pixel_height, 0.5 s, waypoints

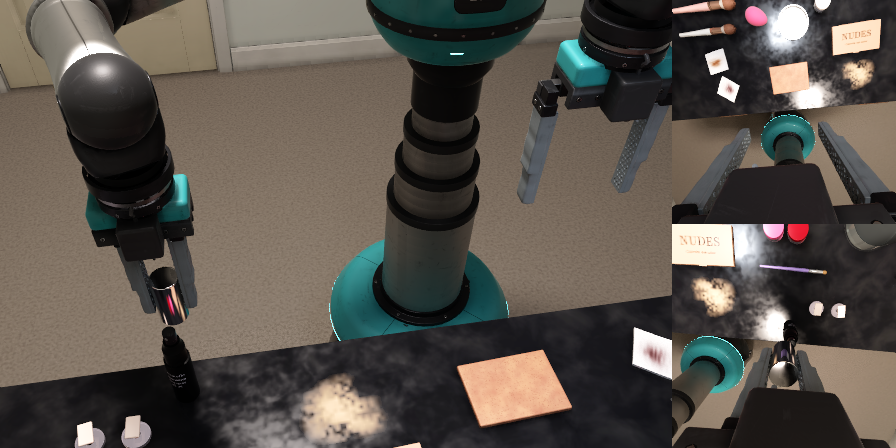R -167 510 405, 1 100 0, -99 1 -16, 28. L 214 406 451, 0 100 0, -99 0 -16, 80. Camera 691, -1 71 70, 100 1 0

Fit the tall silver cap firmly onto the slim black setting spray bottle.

R160307163500500501472
